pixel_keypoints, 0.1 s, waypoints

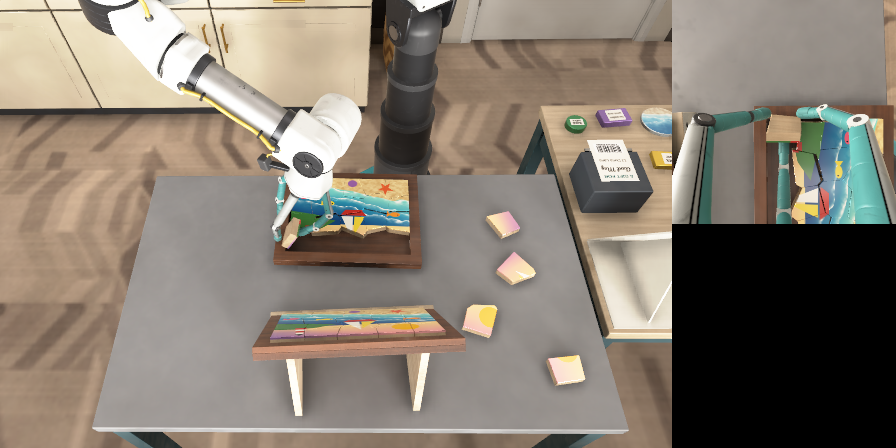R -97 8 1031, -31 55 77, 52 -58 63, 42, tips 0 -27 199, 23 13 199, -24 14 199. Base. Camera 1734, -2 -56 -83

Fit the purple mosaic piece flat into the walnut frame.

R471449504443512504461493500t500502500i497498500m503498500 B500500500
